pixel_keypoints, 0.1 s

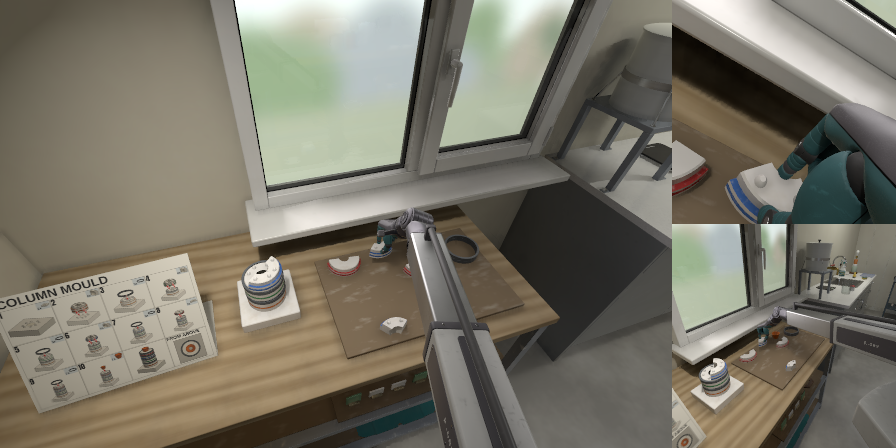R 149 73 1099, -16 75 64, -21 -66 72, 7, tips 15 26 122, 15 64 123, 7 32 74, -8 28 68, -17 30 59. Base. Camera 883, 0 -74 -68

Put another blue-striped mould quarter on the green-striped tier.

R553485491545529495543525489t501512496i501491498m500500497r500500497l500501500 B500500500
